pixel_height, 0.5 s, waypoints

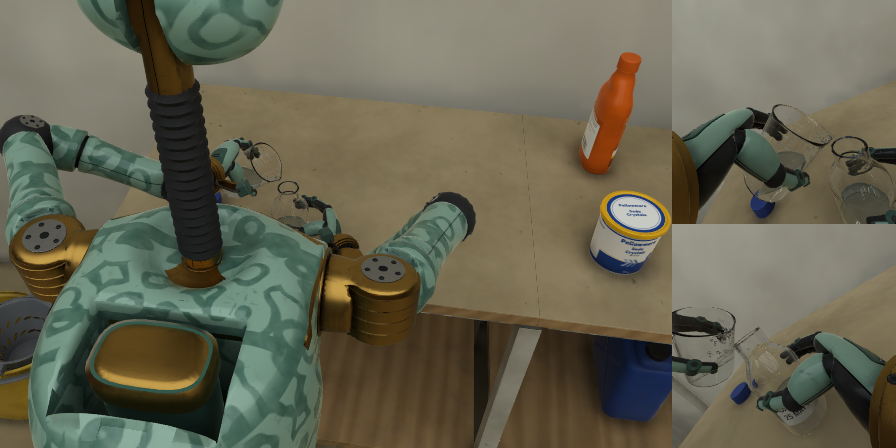R -67 820 861, -90 17 39, 40 0 92, 61, tips 14 4 105, 19 77 105, 4 78 105. L -134 746 889, 44 82 37, 5 39 -92, 59, tips 12 -5 104, 20 -76 105, 6 -76 106. Camera 892, 1 70 72, 100 -2 0

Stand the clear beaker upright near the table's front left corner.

R291215071500500500486t502552482i499466494m499480497 L245175135487500462485t501479498i499509500m500512499
